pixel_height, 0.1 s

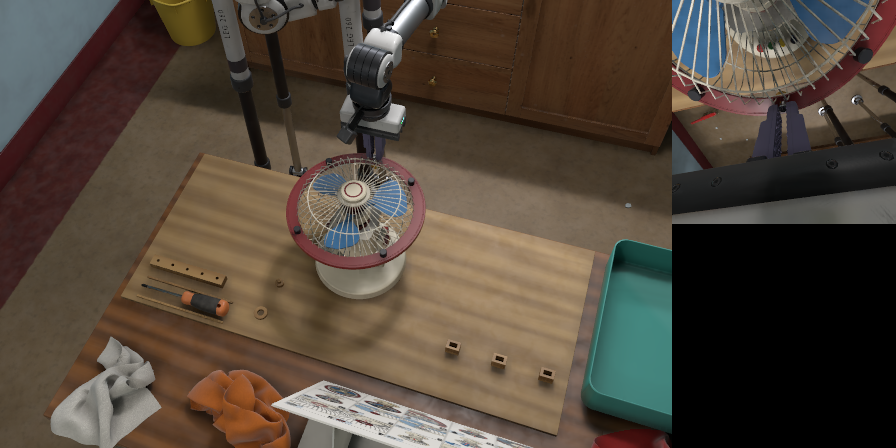R -14 1074 891, 0 100 1, -94 0 35, 8. Base. Camera 1297, -7 83 56, 100 8 0

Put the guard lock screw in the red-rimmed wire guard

R374150221500500500493 B500500500
